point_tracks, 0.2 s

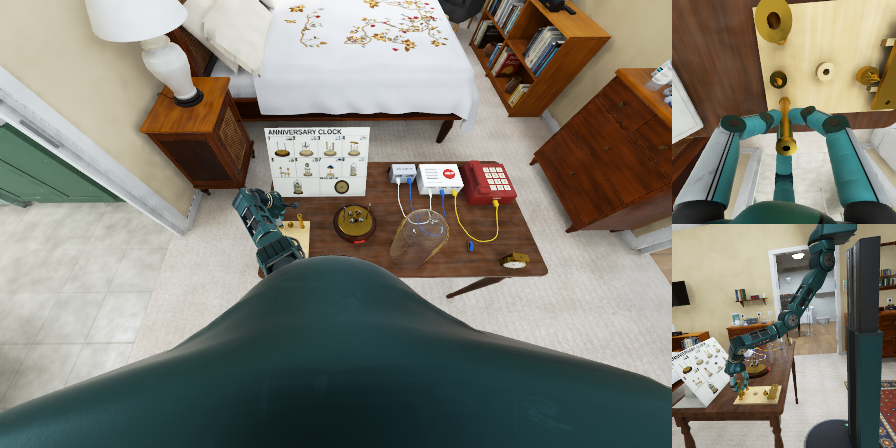R -235 -16 917, 0 46 89, -54 74 -39, 8, tips 0 -12 152, 13 7 152, -10 6 152. Base. Head -3 62. Camera 877, 0 -46 -89
0: (269.9, 203.3, 0.810)
1: (279.8, 216.6, 0.922)
2: (275.3, 221.7, 0.911)
3: (0.000, -0.012, 0.152)
4: (0.013, 0.007, 0.152)
5: (-0.010, 0.006, 0.152)
base: (0.000, 0.000, 0.000)
head: (-0.052, 1.089)

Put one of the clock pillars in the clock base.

0: (268.5, 197.7, 0.781)
1: (278.2, 213.2, 0.891)
2: (274.7, 216.7, 0.883)
3: (0.000, 0.000, 0.146)
4: (-0.003, -0.003, 0.142)
5: (0.004, -0.002, 0.143)
